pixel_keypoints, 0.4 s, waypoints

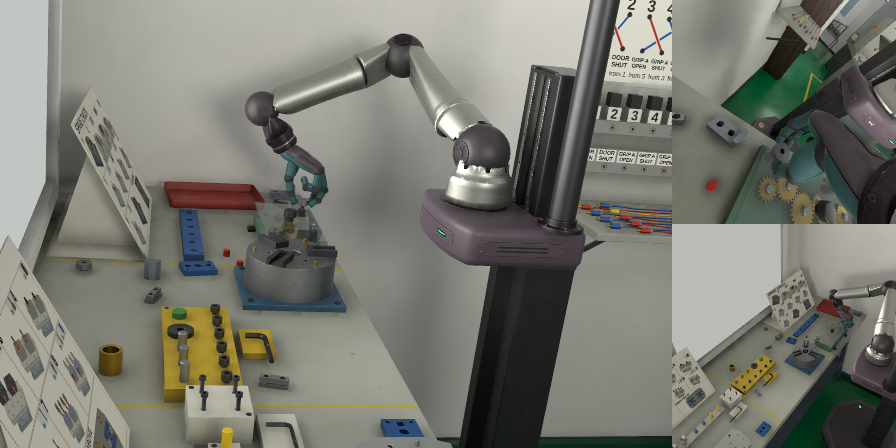R -76 -56 2031, -11 95 30, 98 4 22, 25, tips 15 27 124, 24 66 126, 6 66 126, -10 40 66, -22 39 59. Base. Camera 631, 11 -95 -30

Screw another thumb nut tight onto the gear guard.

R471387500461461501472463499t501520495i498488497m500489496r500500496l501500497 B500500500
